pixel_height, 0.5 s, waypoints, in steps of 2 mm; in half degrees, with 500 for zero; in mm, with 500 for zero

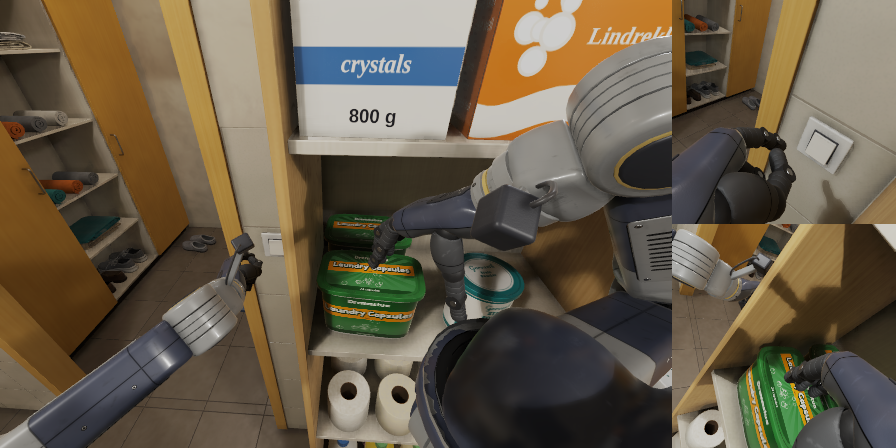R 94 246 241, 0 100 0, -66 0 75, 96, tips 15 -12 123, 21 106 124, 4 106 125, -13 107 122, -28 104 102. L -150 418 433, 50 63 59, 76 0 -65, 0, tips 33 -78 94, 29 -110 122, 5 -40 64, -10 -37 59, -22 -37 54. Camera 1664, 0 56 83, 100 0 0

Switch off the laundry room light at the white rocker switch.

R413281709500500500500 L285278591519497482500t500500500i500500500m500500501r500500500l500500500
